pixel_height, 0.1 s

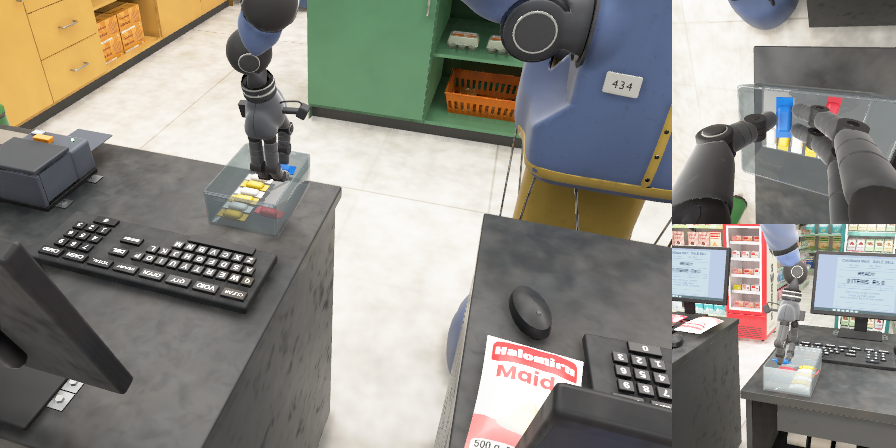R -101 589 972, 14 96 22, -27 25 -93, 18, tips 0 -20 176, 15 19 178, -15 20 177. Camera 676, 1 60 80, 100 -2 0

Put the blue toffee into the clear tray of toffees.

R280176058500500500485t500506498i500496499m500496499
